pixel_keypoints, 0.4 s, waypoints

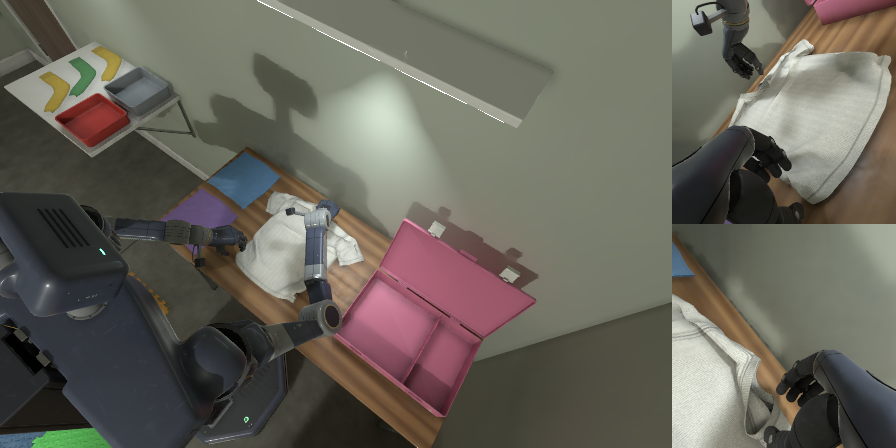R -49 -21 1262, -3 42 91, 28 -87 41, 36, tips 15 21 124, 21 73 126, 4 72 125, -12 73 122, -28 74 109. L -364 95 1175, -3 48 88, -91 36 -22, 37, tips 15 -21 125, 21 -73 125, 4 -73 125, -13 -73 121, -28 -75 109. Base. Camera 1161, 6 -49 -87

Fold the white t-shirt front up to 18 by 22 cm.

R486481531484510528488496525t500499500i500501500m500501500r499500500l500500500 L393528545395550544407547538i500500500m500499500r500500500l500500500 B500500500
